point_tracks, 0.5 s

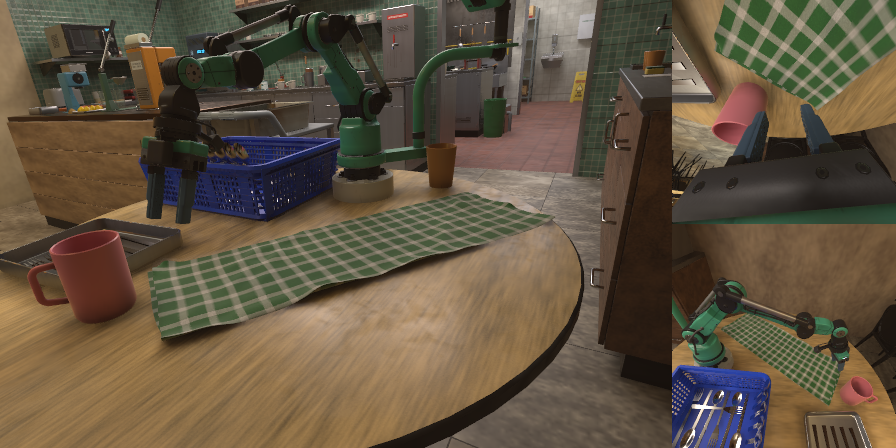R -220 -16 517, -13 99 7, 95 15 -29, 36. Camera 278, -8 -93 -36
0: (177.2, 119.3, 0.508)
1: (150.8, 208.3, 0.525)
2: (185.7, 214.1, 0.509)

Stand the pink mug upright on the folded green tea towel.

0: (158.3, 123.5, 0.509)
1: (116.7, 207.8, 0.514)
2: (139.4, 215.4, 0.483)
